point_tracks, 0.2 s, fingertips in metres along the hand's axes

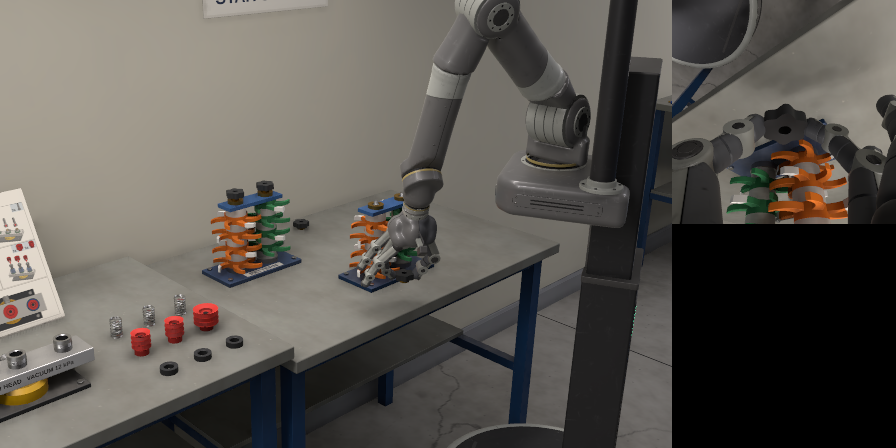R 165 114 2041, -8 80 60, -99 1 -14, 36, tips 0 -30 175, 30 99 174, 0 29 178, -30 100 174. Base. Camera 903, 1 -94 -35
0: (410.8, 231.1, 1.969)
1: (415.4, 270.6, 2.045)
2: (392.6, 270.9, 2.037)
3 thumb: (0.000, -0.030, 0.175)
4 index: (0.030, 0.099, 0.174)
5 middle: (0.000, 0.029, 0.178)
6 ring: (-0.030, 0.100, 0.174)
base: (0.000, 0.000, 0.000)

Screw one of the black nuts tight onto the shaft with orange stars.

0: (409.6, 214.9, 1.959)
1: (409.5, 255.0, 2.035)
2: (393.1, 255.9, 2.025)
3 thumb: (0.000, -0.012, 0.170)
4 index: (0.030, 0.095, 0.176)
5 middle: (0.000, 0.001, 0.167)
6 ring: (-0.030, 0.098, 0.174)
